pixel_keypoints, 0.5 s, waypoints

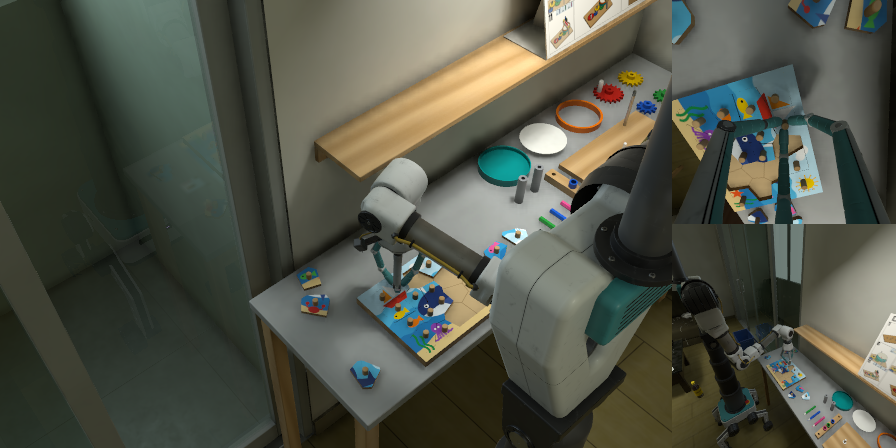R 127 122 1559, 5 65 76, 11 -76 64, 10, tips 0 -10 199, 11 7 199, -10 6 200. Base. Camera 1262, -4 -68 -73

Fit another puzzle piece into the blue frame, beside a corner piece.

R560527494559595492561570497t500493500i505503500m495503500
